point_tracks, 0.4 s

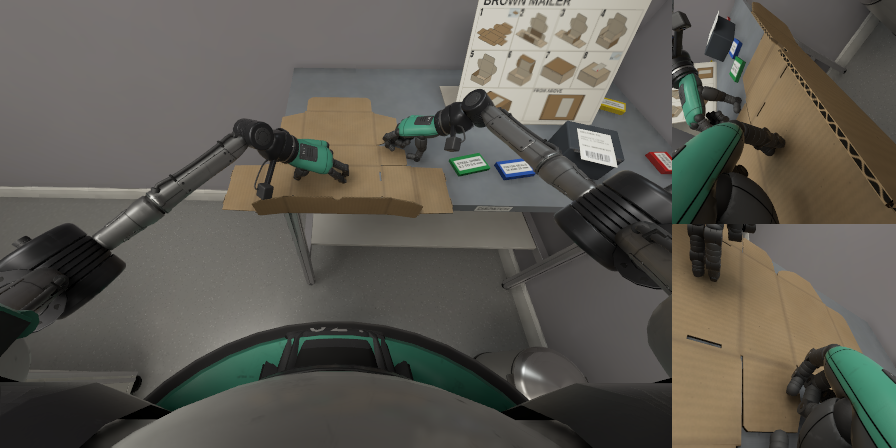R 178 -194 707, -13 43 89, -88 -46 9, 21, tips 16 22 106, 17 72 108, 6 43 74, -10 40 67, -21 39 60. L -39 -121 647, 4 14 99, -100 -1 4, 96, tips 16 12 122, 24 -106 124, 6 -106 125, -10 -40 66, -22 -39 60. Base. Head 0 57. Camera 515, 0 -50 -87
0: (416.2, 119.7, 0.599)
1: (405.0, 157.0, 0.705)
2: (391.7, 150.7, 0.709)
3: (0.016, 0.022, 0.106)
4: (0.017, 0.072, 0.108)
5: (0.006, 0.043, 0.074)
6: (-0.010, 0.040, 0.067)
7: (-0.021, 0.039, 0.060)
10: (314.0, 157.4, 0.529)
11: (297.4, 175.9, 0.650)
12: (342.4, 176.1, 0.645)
13: (0.016, 0.012, 0.122)
14: (0.024, -0.106, 0.124)
15: (0.006, -0.106, 0.125)
16: (-0.010, -0.040, 0.066)
17: (-0.022, -0.039, 0.060)
base: (0.000, 0.000, 0.000)
head: (0.001, 0.999)

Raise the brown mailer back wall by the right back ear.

0: (421.1, 113.4, 0.579)
1: (403.2, 150.7, 0.687)
2: (391.2, 143.5, 0.686)
3: (0.018, 0.024, 0.106)
10: (315.9, 163.2, 0.543)
11: (298.5, 180.1, 0.662)
12: (339.8, 181.8, 0.661)
13: (0.019, 0.008, 0.123)
14: (0.029, -0.090, 0.128)
15: (0.006, -0.107, 0.125)
16: (-0.010, -0.041, 0.066)
17: (-0.022, -0.039, 0.059)
